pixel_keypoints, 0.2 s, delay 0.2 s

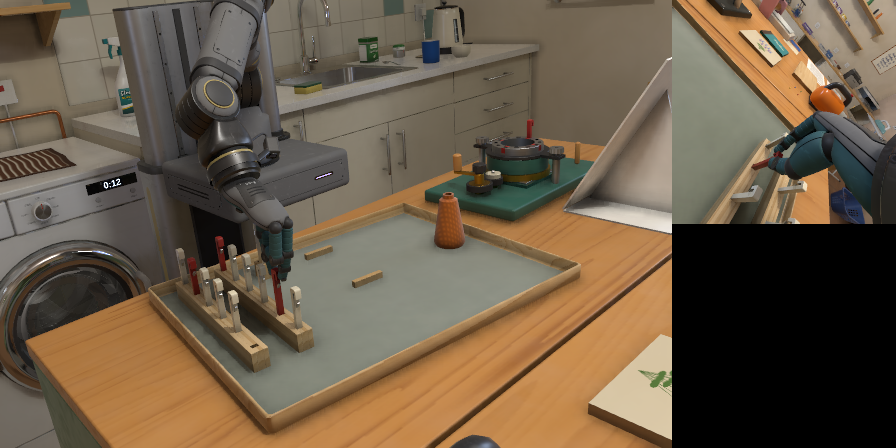R -72 55 741, 9 93 36, 56 25 -79, 1, tips 13 29 104, 14 48 106, 6 37 54. Base. Camera 1264, -9 -93 -36

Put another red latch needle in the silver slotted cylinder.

R439335491448479489454484494t502508498i500491497m500501499 B500500500
